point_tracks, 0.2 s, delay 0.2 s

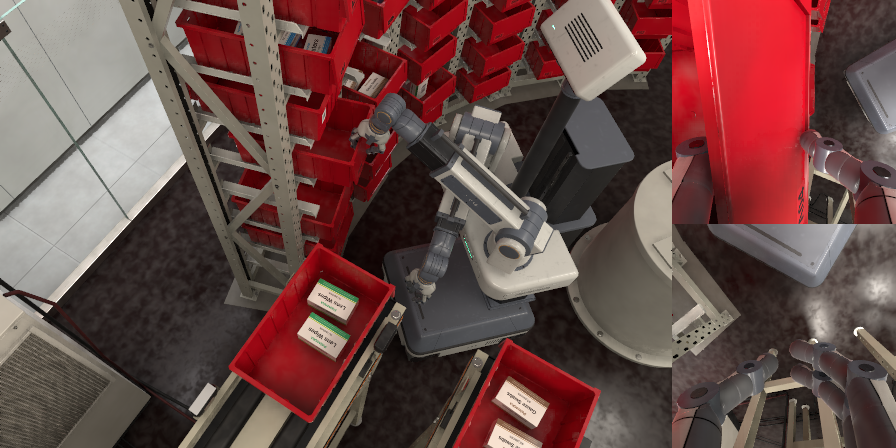R 263 233 1842, -13 46 88, 67 69 -26, 10, tips 0 -14 145, 12 13 146, -12 13 146. L 81 -233 1663, -25 27 93, 88 45 10, 19, tips 0 22 145, 12 -15 146, -12 -12 146. Camera 2442, 0 -48 -88
0: (422.7, 279.2, 1.736)
1: (410.0, 289.2, 1.845)
2: (416.3, 295.6, 1.838)
3: (0.000, -0.014, 0.145)
4: (0.012, 0.013, 0.146)
5: (-0.012, 0.013, 0.146)
10: (374.3, 129.0, 1.551)
11: (367.4, 149.2, 1.665)
12: (356.2, 143.2, 1.661)
13: (0.000, 0.022, 0.145)
14: (0.012, -0.015, 0.146)
15: (-0.012, -0.012, 0.146)

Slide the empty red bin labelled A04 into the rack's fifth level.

0: (422.8, 279.1, 1.736)
1: (410.1, 289.0, 1.845)
2: (416.4, 295.5, 1.837)
4: (0.012, 0.013, 0.147)
5: (-0.012, 0.013, 0.147)
10: (356.2, 125.6, 1.566)
11: (347.3, 144.4, 1.678)
12: (340.7, 140.7, 1.675)
13: (0.000, -0.001, 0.135)
14: (0.012, 0.001, 0.138)
15: (-0.012, 0.003, 0.139)
